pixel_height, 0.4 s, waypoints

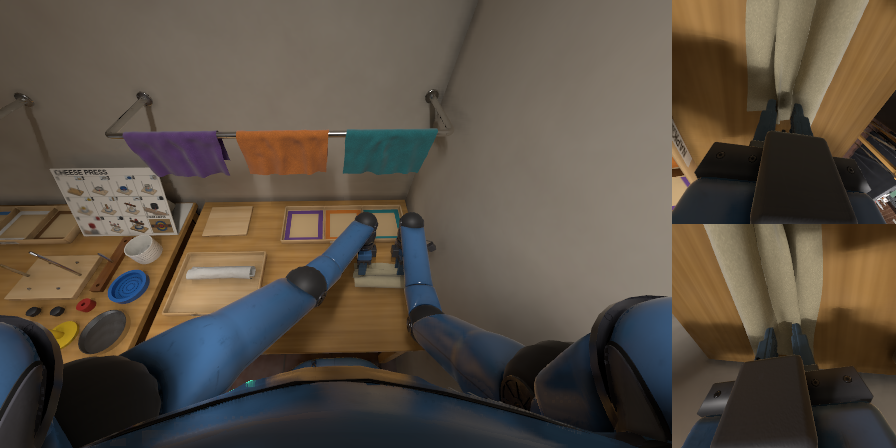R 249 813 381, 0 96 -28, 0 28 96, 24. L 99 812 381, 0 96 -28, 0 -28 -96, 24. Base. Camera 857, 0 81 59, 100 0 0

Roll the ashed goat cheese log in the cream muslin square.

R399266053502500500500 L361265053501500500499 B500500500
